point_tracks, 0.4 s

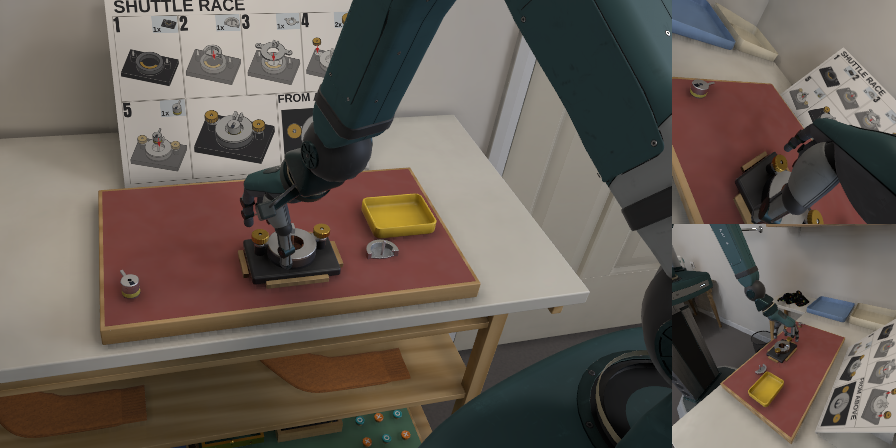R -95 19 953, -9 78 62, -57 -55 61, 57, tips 15 -3 124, 15 96 126, 7 43 74. Base. Camera 689, 9 -78 -62
0: (268.2, 164.0, 0.878)
1: (280.5, 253.3, 0.929)
2: (251.4, 221.4, 0.976)
3: (0.015, -0.003, 0.124)
4: (0.015, 0.096, 0.126)
5: (0.007, 0.043, 0.074)
base: (0.000, 0.000, 0.000)

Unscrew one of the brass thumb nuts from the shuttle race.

0: (272.7, 167.3, 0.874)
1: (283.8, 257.1, 0.925)
2: (254.8, 224.7, 0.972)
